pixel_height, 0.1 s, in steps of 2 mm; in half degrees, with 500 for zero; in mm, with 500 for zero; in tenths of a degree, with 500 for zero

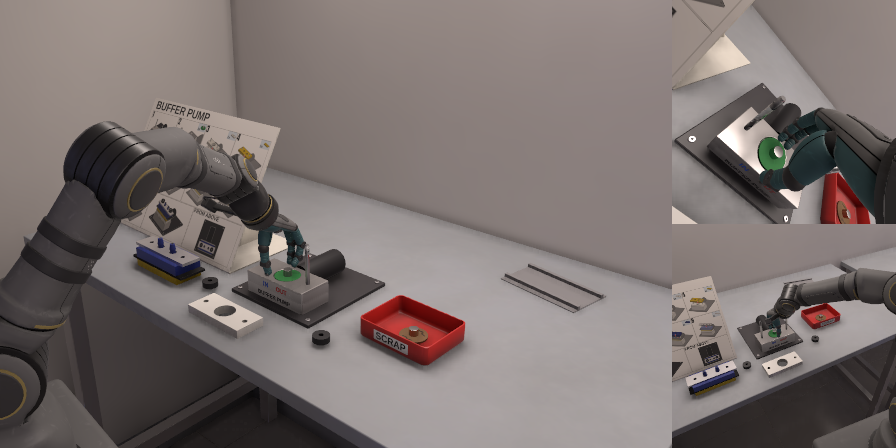R -100 533 1100, 0 100 -1, 67 0 74, 43, tips 13 10 104, 17 67 106, 3 64 106. Base. Camera 1459, 0 38 92, 100 0 0

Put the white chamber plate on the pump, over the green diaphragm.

R252262471500499500525t500488500i500514499m500516499 B500500500
